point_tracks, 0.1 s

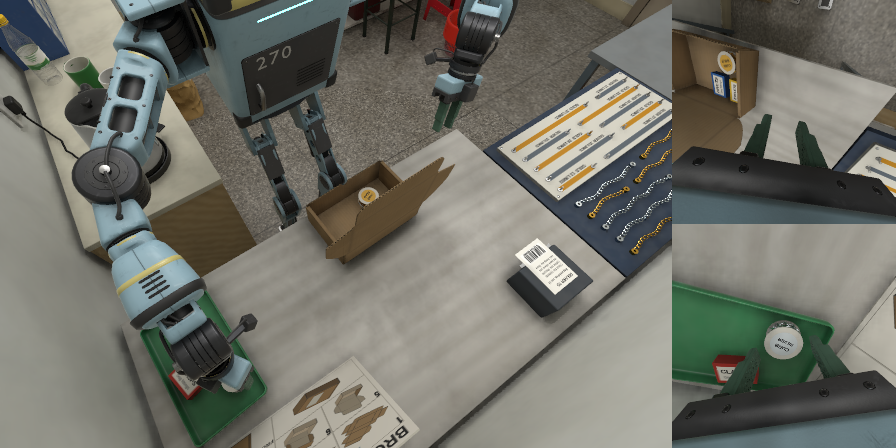R -217 315 707, -3 57 82, 92 34 -20, 70. L 270 -251 855, -12 72 68, 80 -33 50, 35. Base. Camera 816, -3 -47 -88
0: (215.6, 360.5, 0.609)
1: (212.4, 365.3, 0.716)
2: (249.3, 383.7, 0.698)
10: (460.2, 74.8, 0.773)
11: (449.1, 121.3, 0.868)
12: (435.1, 125.4, 0.841)
base: (0.000, 0.000, 0.000)

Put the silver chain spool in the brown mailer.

0: (219.9, 361.5, 0.630)
1: (216.2, 366.5, 0.737)
2: (252.2, 384.1, 0.719)
10: (460.1, 74.8, 0.773)
11: (449.1, 121.3, 0.869)
12: (435.1, 125.3, 0.841)
